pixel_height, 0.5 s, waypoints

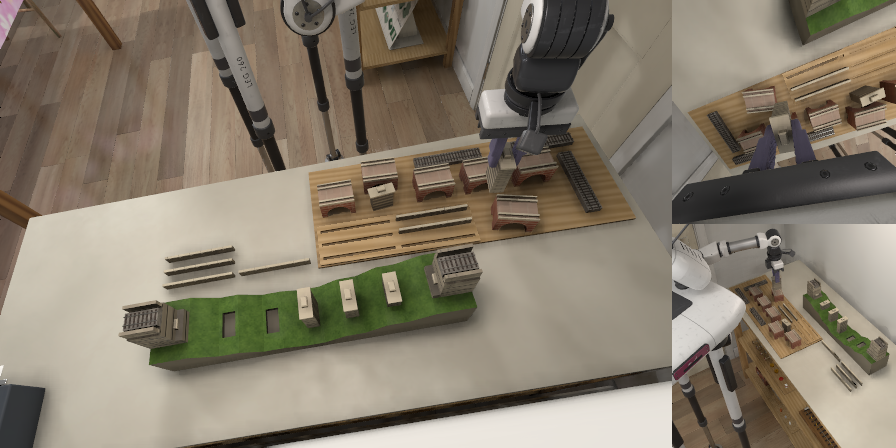R 207 491 370, 1 100 0, -100 1 2, 22. Base. Camera 670, -10 87 48, 99 12 0

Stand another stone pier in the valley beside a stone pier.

R396210186499492500495 B500500500
